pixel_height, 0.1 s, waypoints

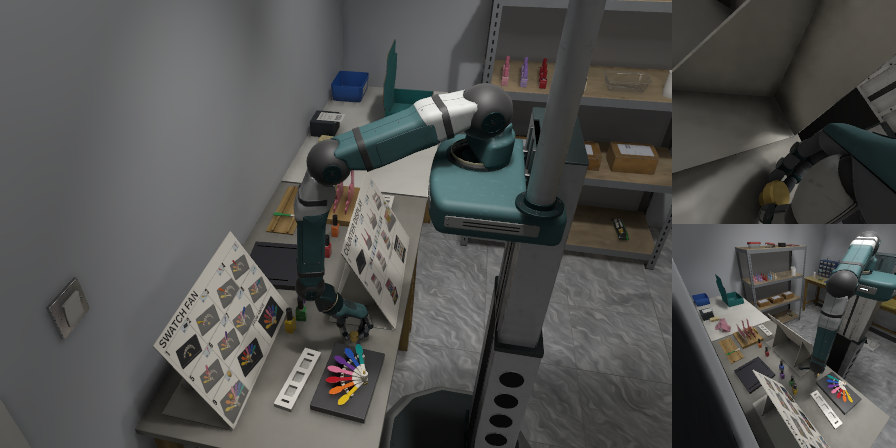R 19 1168 1043, 2 99 -10, 96 1 27, 21, tips 16 28 124, 24 64 125, 7 64 125. Base. Camera 1193, -2 60 80, 100 3 0

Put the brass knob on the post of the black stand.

R353327052499500500485t501518495i499493498m499490496 B499500500
